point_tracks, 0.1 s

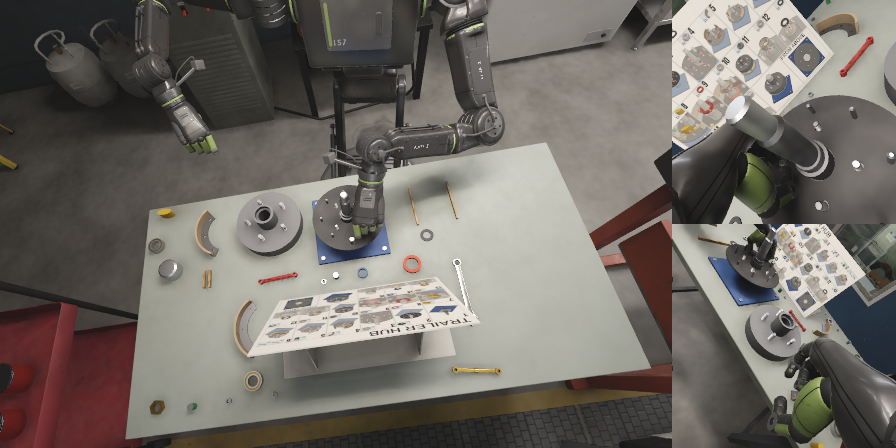R -345 -214 955, 10 41 91, 56 73 -39, 15, tips 17 26 106, 17 68 108, 6 44 74, -10 40 66, -21 39 60. L 69 1 912, 8 40 91, 16 -91 38, 4, tips 18 -34 106, 18 -62 107, 6 -43 72, -10 -40 64, -21 -39 58. Base. Camera 1761, -11 -40 -91
0: (189.8, 116.1, 0.847)
1: (208.2, 142.0, 0.962)
2: (213.5, 149.9, 0.949)
3: (0.017, 0.026, 0.106)
4: (0.017, 0.068, 0.108)
5: (0.006, 0.044, 0.074)
6: (-0.010, 0.040, 0.066)
7: (-0.021, 0.039, 0.060)
10: (360.2, 202.9, 0.802)
11: (361.6, 219.3, 0.916)
12: (360.4, 227.4, 0.907)
13: (0.018, -0.034, 0.106)
14: (0.018, -0.062, 0.107)
15: (0.006, -0.043, 0.072)
16: (-0.010, -0.040, 0.064)
17: (-0.021, -0.039, 0.058)
base: (0.000, 0.000, 0.000)

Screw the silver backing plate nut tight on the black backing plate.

0: (190.2, 116.0, 0.846)
1: (208.6, 141.9, 0.962)
2: (213.8, 149.8, 0.948)
4: (0.017, 0.067, 0.108)
5: (0.006, 0.043, 0.074)
7: (-0.022, 0.039, 0.059)
10: (359.3, 203.9, 0.802)
11: (362.0, 220.8, 0.915)
12: (359.3, 227.3, 0.909)
13: (0.020, -0.053, 0.095)
14: (0.021, -0.045, 0.097)
15: (0.006, -0.043, 0.069)
16: (-0.010, -0.040, 0.061)
17: (-0.020, -0.039, 0.055)
